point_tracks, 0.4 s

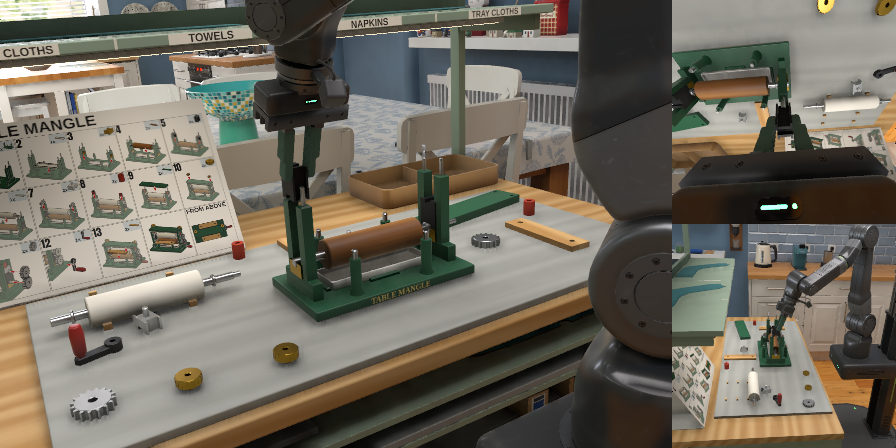R -51 -74 832, -9 82 57, -87 22 -44, 22. Base. Camera 1184, -7 -94 -32
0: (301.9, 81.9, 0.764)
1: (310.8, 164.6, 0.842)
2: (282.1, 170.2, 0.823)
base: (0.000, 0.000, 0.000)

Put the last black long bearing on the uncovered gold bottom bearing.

0: (302.4, 85.7, 0.764)
1: (308.6, 168.5, 0.840)
2: (285.2, 173.2, 0.825)
